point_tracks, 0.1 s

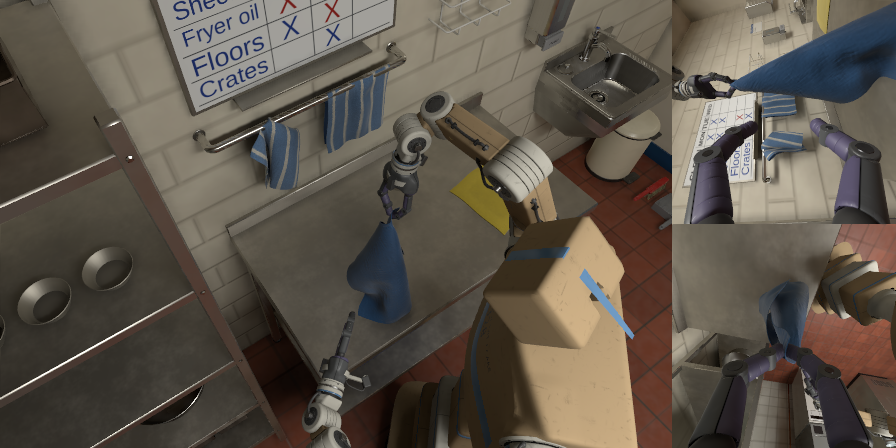R 134 -28 1226, -9 66 75, 70 58 -42, 0, tips 0 -6 146, 0 5 147. L 32 241 1247, 27 -83 49, -11 48 87, 61, tips 0 39 146, 0 -39 147. Camera 2299, -3 -56 -83
0: (400.4, 174.6, 1.136)
1: (387.9, 208.8, 1.230)
2: (394.1, 213.6, 1.221)
3: (0.000, -0.006, 0.146)
4: (0.000, 0.005, 0.147)
10: (334.7, 369.8, 1.189)
11: (346.1, 326.9, 1.282)
12: (350.5, 316.7, 1.211)
13: (0.000, 0.039, 0.146)
14: (0.000, -0.039, 0.147)

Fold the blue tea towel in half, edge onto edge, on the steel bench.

0: (400.5, 174.7, 1.136)
1: (387.9, 208.8, 1.230)
2: (394.2, 213.7, 1.221)
3: (0.000, 0.022, 0.128)
4: (0.000, -0.034, 0.118)
10: (334.7, 369.7, 1.189)
11: (346.1, 326.8, 1.283)
12: (350.5, 316.7, 1.212)
14: (0.000, -0.038, 0.147)
